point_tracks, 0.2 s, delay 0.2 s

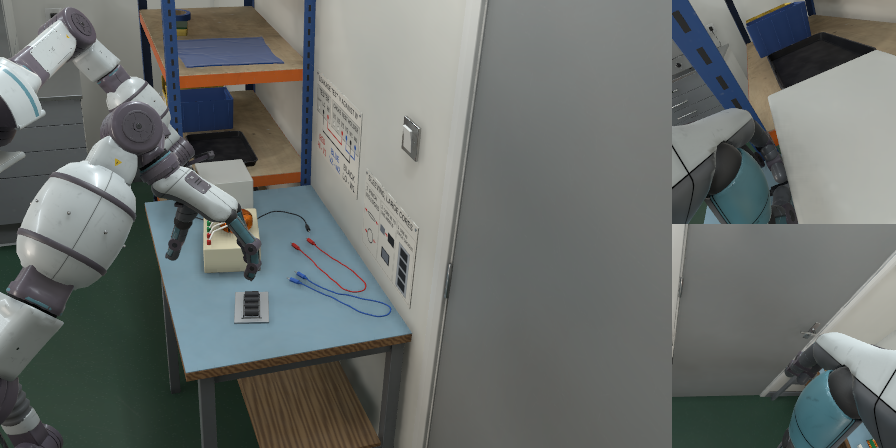R -208 57 1271, -4 88 48, 97 15 -19, 119, tips 21 -13 152, 30 130 154, 6 130 155. L -470 -86 2467, 13 83 54, 37 46 -80, 0, tips 25 -44 134, 29 -69 136, 9 -56 79. Base. Camera 1974, 4 -88 -48
0: (208.4, 193.3, 1.214)
1: (173.0, 250.5, 1.285)
2: (250.4, 263.8, 1.258)
3: (0.021, -0.013, 0.152)
4: (0.030, 0.130, 0.154)
5: (0.006, 0.130, 0.155)
10: (182.2, 164.5, 2.403)
11: (191.6, 198.0, 2.459)
12: (190.3, 195.3, 2.475)
13: (0.025, -0.044, 0.134)
14: (0.029, -0.069, 0.136)
15: (0.009, -0.056, 0.079)
base: (0.000, 0.000, 0.000)

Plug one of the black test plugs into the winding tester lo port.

0: (208.9, 193.5, 1.214)
1: (173.4, 250.6, 1.285)
2: (250.8, 263.9, 1.258)
10: (182.1, 164.6, 2.402)
11: (191.5, 198.1, 2.459)
12: (190.1, 195.4, 2.475)
13: (0.028, -0.060, 0.126)
14: (0.031, -0.053, 0.126)
15: (0.009, -0.056, 0.078)
